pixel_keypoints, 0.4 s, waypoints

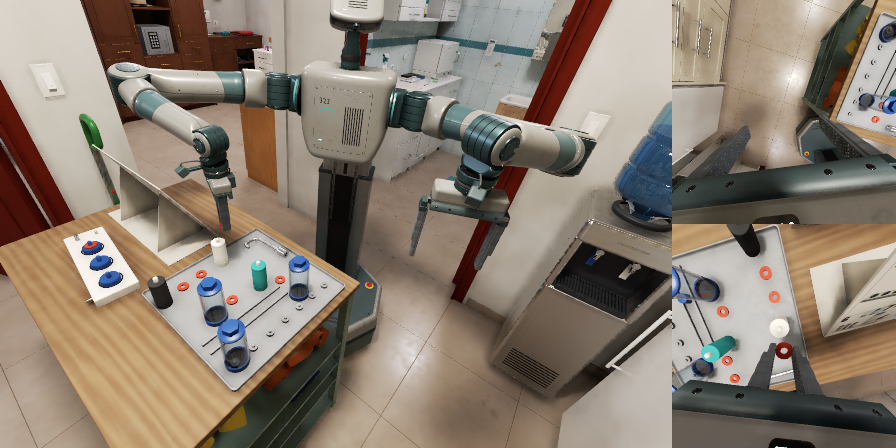R -339 -4 934, -8 80 60, -48 -55 68, 30. L 235 68 660, -8 80 60, -97 -20 14, 128. Base. Camera 727, 8 -80 -60

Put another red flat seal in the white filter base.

R310436377323500388324487387 L625477500573535500643557500 B500500500
